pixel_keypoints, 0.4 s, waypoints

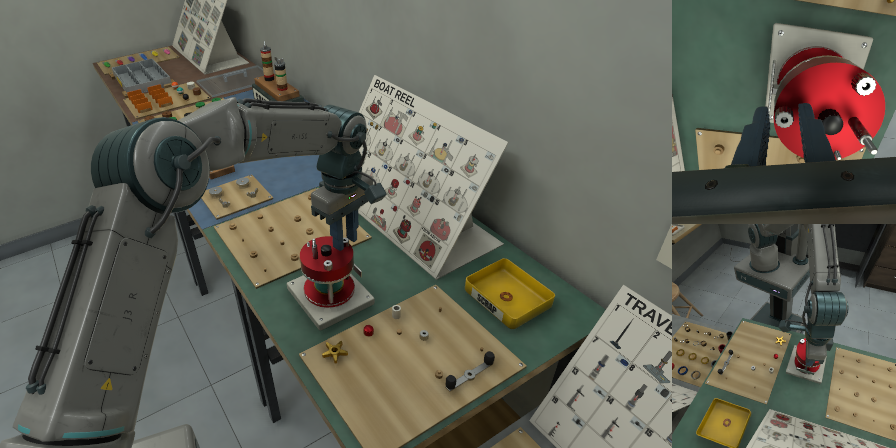R 17 27 963, 5 80 60, -72 44 -53, 25. Camera 731, -5 -79 -61

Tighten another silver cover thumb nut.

R505439500507509506509532493
